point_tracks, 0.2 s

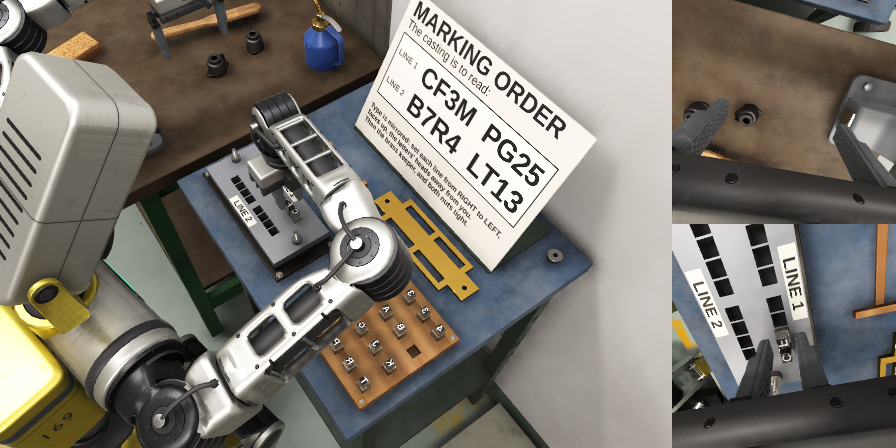R -84 -47 1038, 2 53 85, 83 -48 29, 25. L -270 -354 1112, 2 53 85, -83 48 -28, 110. Base. Camera 912, -2 -53 -85
0: (281.8, 153.8, 0.937)
1: (277.3, 202.3, 1.032)
2: (298.7, 190.5, 1.045)
10: (178.1, -17.6, 1.010)
11: (162.6, 51.4, 1.093)
12: (223.7, 24.7, 1.130)
base: (0.000, 0.000, 0.000)

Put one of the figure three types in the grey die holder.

0: (295.0, 157.5, 0.915)
1: (289.1, 206.7, 1.010)
2: (310.8, 194.7, 1.023)
